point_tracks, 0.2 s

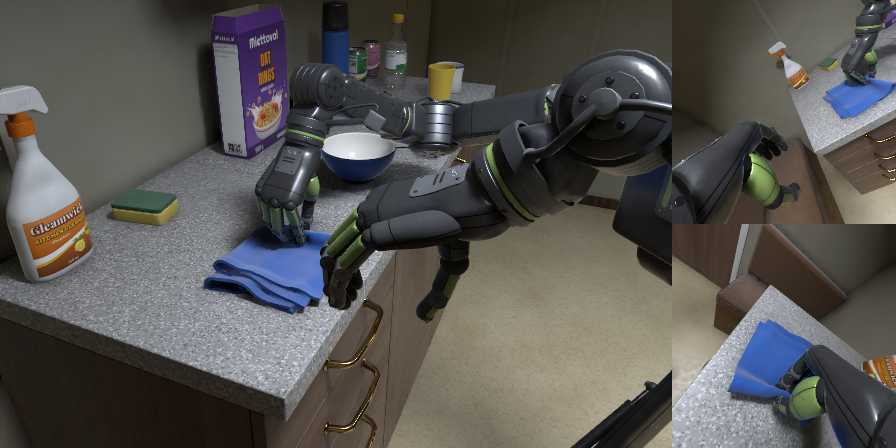R -55 18 819, 5 81 59, -49 53 -68, 4, tips 13 31 125, 19 49 125, 4 50 126, -13 47 122, -28 49 109. L 46 59 457, -16 83 54, 93 30 -19, 49, tips 14 -15 124, 21 -79 125, 3 -79 125, -12 -80 122, -28 -82 109. Camera 453, 0 -87 -49
0: (290.8, 166.1, 0.748)
1: (303.0, 230.2, 0.827)
2: (294.5, 238.8, 0.811)
3: (0.013, 0.031, 0.125)
4: (0.019, 0.049, 0.125)
5: (0.004, 0.050, 0.126)
6: (-0.013, 0.047, 0.122)
7: (-0.028, 0.049, 0.109)
10: (424.0, 167.2, 0.392)
11: (428.4, 305.7, 0.450)
12: (350.5, 278.9, 0.464)
13: (0.014, -0.015, 0.124)
14: (0.021, -0.079, 0.125)
15: (0.003, -0.079, 0.125)
16: (-0.012, -0.080, 0.122)
17: (-0.028, -0.082, 0.109)

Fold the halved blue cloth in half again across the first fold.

0: (290.7, 166.2, 0.748)
1: (302.3, 231.0, 0.826)
2: (295.2, 238.2, 0.812)
3: (0.017, 0.058, 0.116)
4: (0.019, 0.035, 0.119)
5: (0.004, 0.044, 0.123)
7: (-0.028, 0.050, 0.109)
10: (424.3, 166.8, 0.393)
11: (430.6, 306.0, 0.450)
12: (348.7, 277.7, 0.464)
13: (0.015, -0.011, 0.125)
14: (0.021, -0.084, 0.126)
15: (0.004, -0.082, 0.126)
16: (-0.012, -0.077, 0.121)
17: (-0.028, -0.081, 0.109)
